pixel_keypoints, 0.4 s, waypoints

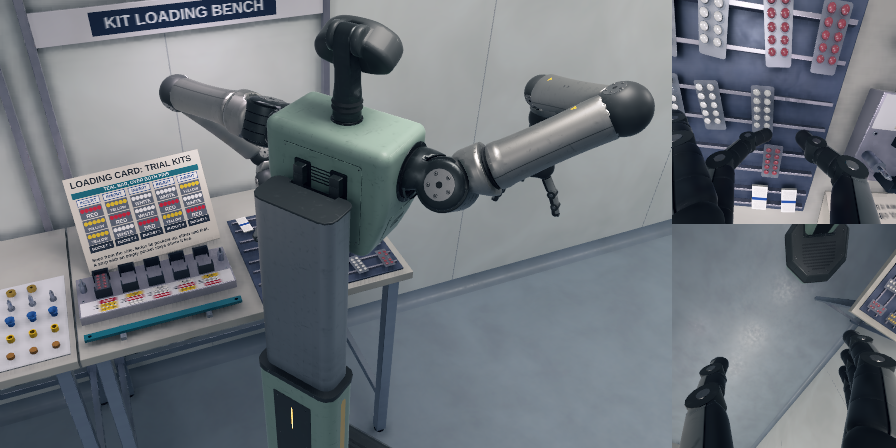R 481 -58 1606, -1 80 60, -83 -34 44, 126, tips 0 -75 145, 23 74 147, 0 74 147, -23 74 147. L -196 60 1972, -1 80 60, -91 25 -34, 26, tips 0 23 145, 23 -103 129, 0 -21 146, -23 -102 130. Base. Camera 1312, 1 -80 -60

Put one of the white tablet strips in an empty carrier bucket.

R698403500716478500661450500 L447486510440535509456528511t500500500i500501500m500500500r500499499 B500500500
